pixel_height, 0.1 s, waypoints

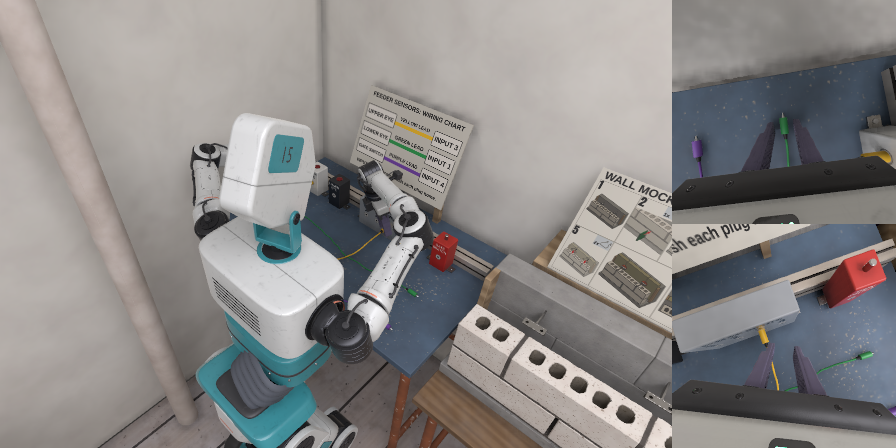R 171 1021 1156, 25 96 14, 31 5 -95, 35. L -221 1108 1429, -21 96 20, 70 1 71, 34. Base. Camera 1130, 0 66 75, 100 0 0

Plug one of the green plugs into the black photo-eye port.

R387232111499523500500 L278198016500500500500 B500500500
